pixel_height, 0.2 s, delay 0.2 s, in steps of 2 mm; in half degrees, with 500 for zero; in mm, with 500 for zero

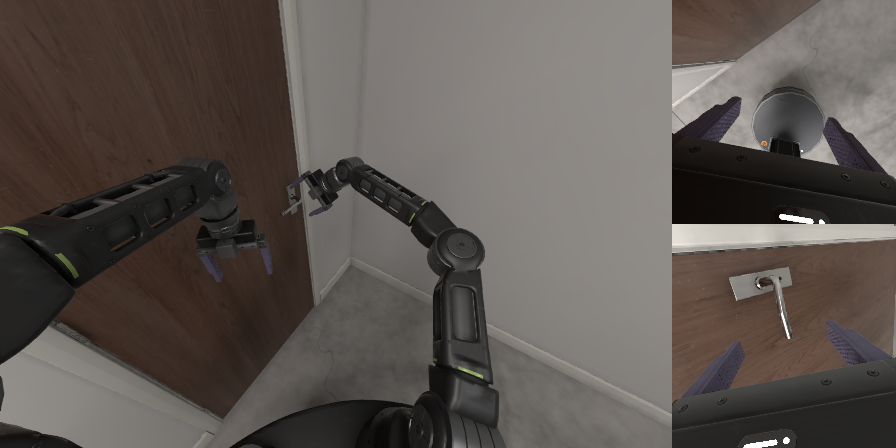R -121 468 684, -62 67 42, 56 74 -37, 110. L -228 453 347, 0 100 0, 98 0 19, 110. Camera 1567, 0 65 76, 100 0 0

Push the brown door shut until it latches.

done
